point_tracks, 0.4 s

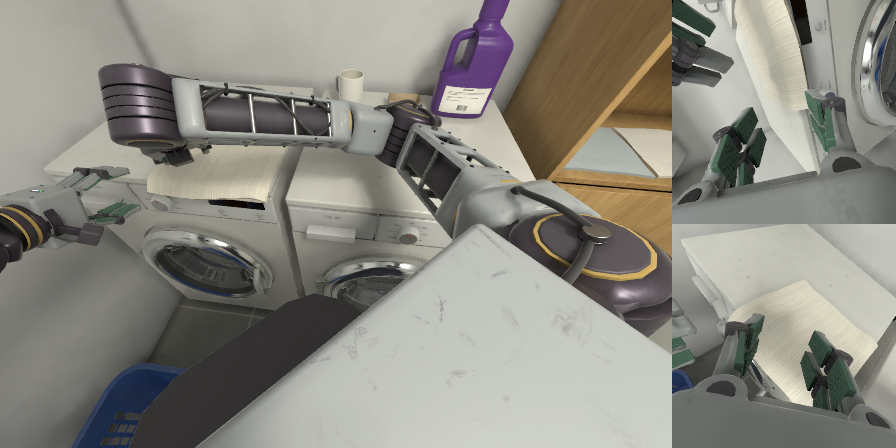R -304 -154 506, -38 -11 92, 87 -39 31, 60. L -423 -64 495, 11 -44 89, -5 89 45, 63. Camera 423, 0 -63 -78
0: (166.7, 131.2, 0.395)
1: (158.7, 150.7, 0.493)
2: (201.3, 138.7, 0.518)
10: (46.7, 216.1, 0.388)
11: (122.7, 209.6, 0.514)
12: (108.4, 168.8, 0.476)

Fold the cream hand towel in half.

0: (165.9, 146.7, 0.366)
1: (170.6, 162.4, 0.476)
2: (211.4, 144.9, 0.486)
10: (47.0, 216.1, 0.389)
11: (122.8, 209.7, 0.514)
12: (108.6, 168.8, 0.477)
